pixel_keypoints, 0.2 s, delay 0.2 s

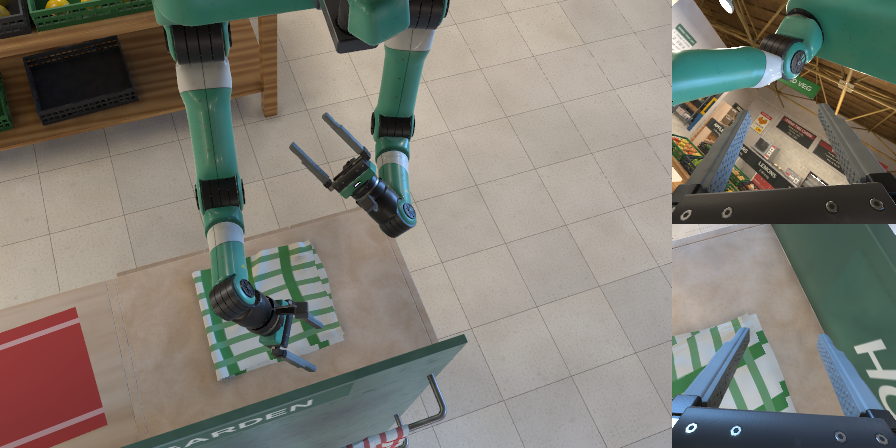R -45 239 1287, 54 46 70, -14 87 -47, 76. L -46 -169 1239, -69 -65 -31, 72 -59 -36, 76. Base. Camera 2488, 8 -45 -89

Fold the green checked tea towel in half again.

R430645501472654496459718498 L516429497528348470480353461 B500500500
